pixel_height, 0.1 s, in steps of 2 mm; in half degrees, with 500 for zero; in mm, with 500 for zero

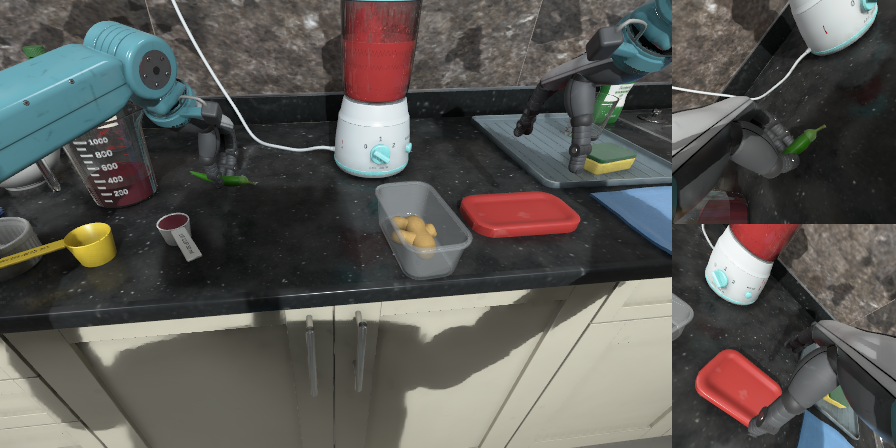R 294 194 454, 0 100 0, -11 0 99, 96, tips 15 -16 121, 21 107 124, 4 110 123. L -188 274 508, 0 100 0, -20 0 -98, 12, tips 15 -33 124, 21 -59 125, 4 -60 125. Camera 1221, 0 59 81, 100 0 0

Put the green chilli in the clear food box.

R545144513t500500500i500504498m500500500 L222175474500500500488t501491497i500507498m500502499
